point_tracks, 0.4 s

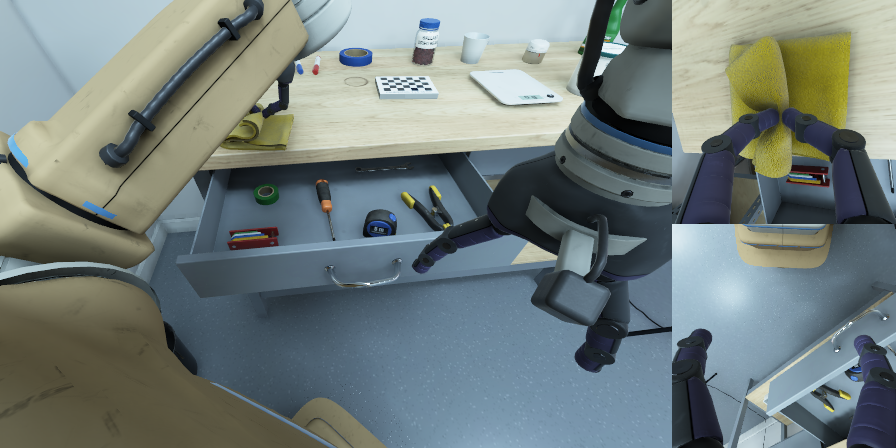R 146 72 258, 0 68 73, -79 -45 42, 126, tips 0 -74 146, 0 74 147. L -158 -243 611, -33 41 85, 94 23 25, 1, tips 0 6 145, 0 -11 146. Camera 496, 0 -68 -74
0: (579.7, 207.1, 0.170)
1: (590.0, 354.8, 0.227)
2: (422.4, 261.5, 0.288)
3: (0.000, -0.074, 0.146)
4: (0.000, 0.074, 0.147)
10: (268.9, 59.9, 0.509)
11: (266.5, 111.7, 0.614)
12: (256.8, 108.5, 0.609)
13: (0.000, 0.006, 0.145)
14: (0.000, -0.011, 0.146)

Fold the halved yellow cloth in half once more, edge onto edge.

0: (579.1, 207.0, 0.170)
1: (589.5, 354.5, 0.227)
2: (422.1, 261.2, 0.288)
10: (265.4, 67.8, 0.519)
11: (269.9, 118.8, 0.625)
12: (260.7, 116.8, 0.622)
13: (0.000, -0.019, 0.130)
14: (0.000, 0.025, 0.123)
